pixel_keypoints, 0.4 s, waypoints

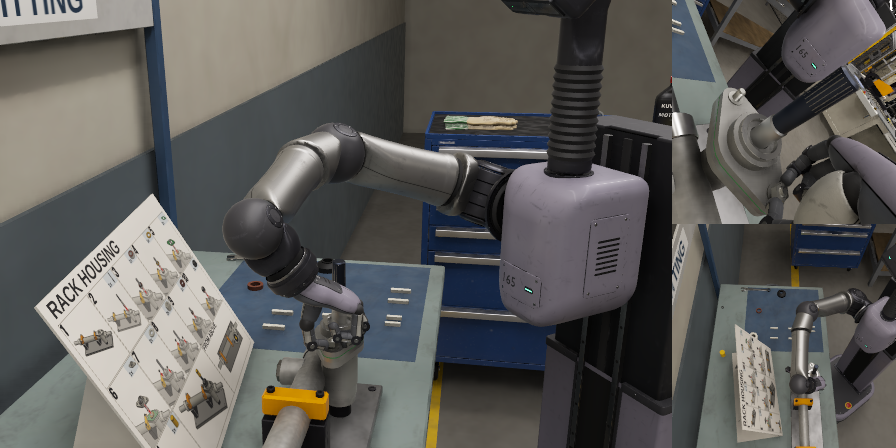R -1 160 903, 1 95 32, 97 -8 21, 6, tips 14 26 91, 15 53 91, 5 36 62, -8 34 55. Base. Camera 572, -1 -95 -31

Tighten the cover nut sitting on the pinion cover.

R496556499489687505505690493t500497500i500492501m500500500r500500500 B500500500
